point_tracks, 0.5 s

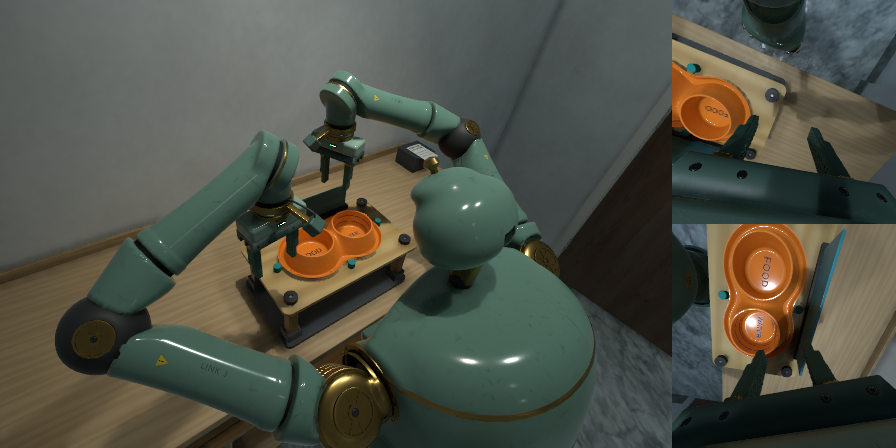R -1 -104 822, -7 74 67, -86 -38 34, 48. L -113 66 626, -8 74 67, -71 43 -56, 67. Base. Camera 772, 8 -74 -67
0: (338.2, 134.7, 0.742)
1: (346.7, 184.9, 0.810)
2: (322.5, 175.4, 0.833)
10: (271.0, 208.9, 0.546)
11: (254.0, 270.8, 0.602)
12: (292.3, 247.9, 0.651)
base: (0.000, 0.000, 0.000)

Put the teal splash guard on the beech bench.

0: (311.0, 144.4, 0.773)
1: (315.9, 193.2, 0.836)
2: (303.3, 181.3, 0.869)
10: (259.0, 219.1, 0.577)
11: (246.5, 276.4, 0.634)
12: (278.4, 255.0, 0.680)
